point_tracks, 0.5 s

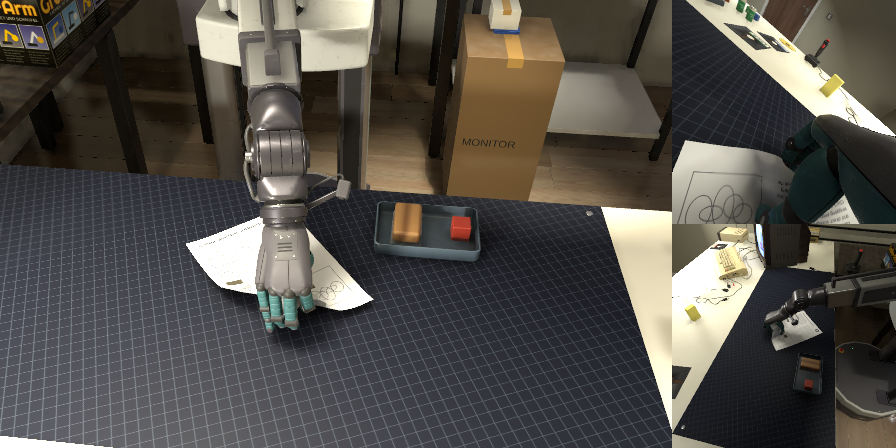R -49 130 916, 5 78 62, 2 62 -78, 32, tips 16 4 122, 20 39 112, 4 63 123, -13 62 119, -28 80 107. Camera 725, 0 -75 -67
0: (293.3, 250.1, 0.841)
1: (301.3, 299.8, 0.936)
2: (300.7, 326.0, 0.896)
3: (0.016, 0.004, 0.122)
4: (0.020, 0.039, 0.112)
5: (0.004, 0.063, 0.123)
6: (-0.013, 0.062, 0.119)
7: (-0.028, 0.080, 0.107)

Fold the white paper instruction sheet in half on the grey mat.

0: (293.3, 250.6, 0.842)
1: (301.3, 302.1, 0.934)
2: (300.7, 324.8, 0.899)
5: (0.005, 0.049, 0.118)
